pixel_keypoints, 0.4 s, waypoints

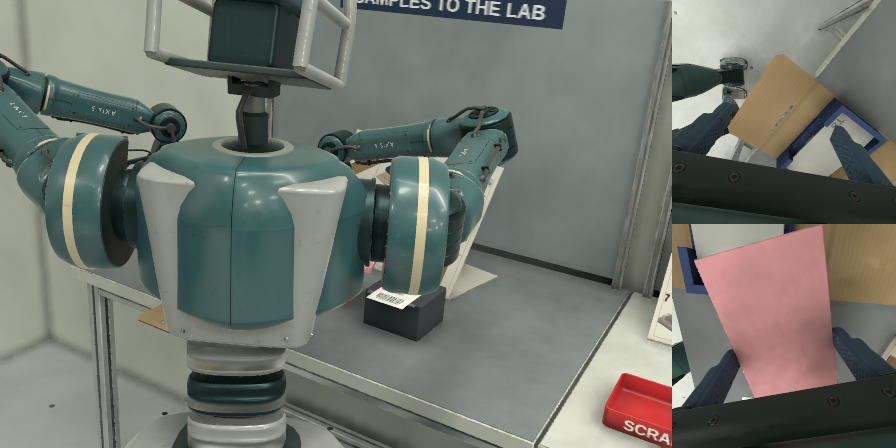R -8 52 1447, -6 94 34, 26 -32 91, 102. L -305 20 1343, -5 94 34, 16 -33 93, 110. Base. Camera 665, 6 -94 -34

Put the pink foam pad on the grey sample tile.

R499452500487554502503523498 L332421500 B500518490
